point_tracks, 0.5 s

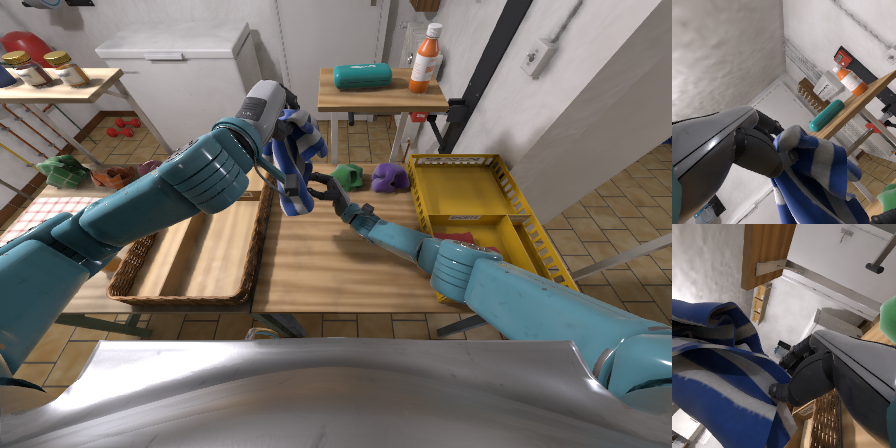R -86 -109 609, -94 -14 -31, -5 -84 54, 14, tips 15 32 124, 21 60 125, 4 62 125. L -88 -192 420, 15 -20 97, -14 97 22, 2, tips 20 -43 122, 25 -61 126, 4 -59 126. Base. Head 0 57. Camera 661, 0 -54 -84
0: (344.2, 191.1, 0.647)
1: (303.2, 187.5, 0.600)
2: (303.5, 178.1, 0.619)
3: (0.015, 0.032, 0.124)
4: (0.021, 0.060, 0.125)
5: (0.004, 0.062, 0.125)
10: (256.8, 98.7, 0.303)
11: (287.2, 126.8, 0.422)
12: (288.4, 114.1, 0.417)
13: (0.020, -0.043, 0.122)
14: (0.025, -0.061, 0.126)
15: (0.004, -0.059, 0.126)
base: (0.000, 0.000, 0.000)
head: (0.001, 1.000)

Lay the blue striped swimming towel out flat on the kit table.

0: (344.2, 191.1, 0.647)
1: (303.4, 185.5, 0.604)
2: (303.5, 180.0, 0.615)
3: (0.016, 0.044, 0.121)
4: (0.020, 0.053, 0.123)
5: (0.004, 0.056, 0.124)
10: (256.7, 98.7, 0.303)
11: (287.2, 126.0, 0.422)
12: (288.3, 114.6, 0.417)
13: (0.019, -0.066, 0.111)
14: (0.020, -0.039, 0.116)
15: (0.005, -0.050, 0.120)
